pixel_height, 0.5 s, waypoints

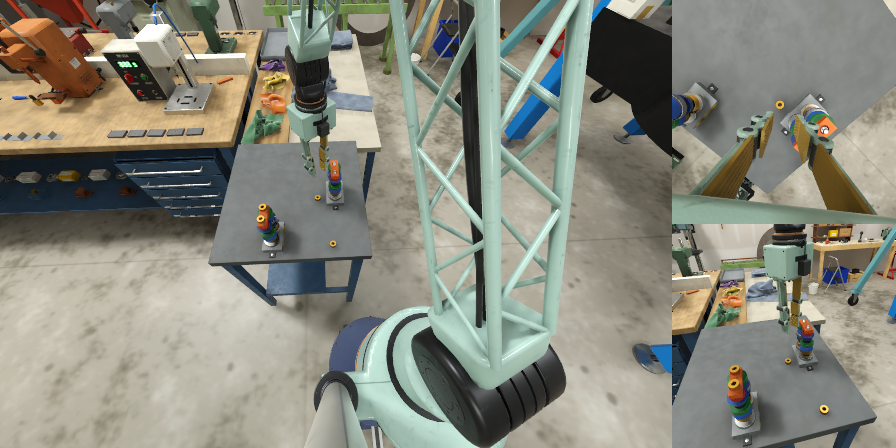R -68 603 606, 0 100 0, 77 0 64, 39. Camera 793, 0 86 51, 100 0 0

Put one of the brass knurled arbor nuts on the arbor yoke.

R315181115501435500500
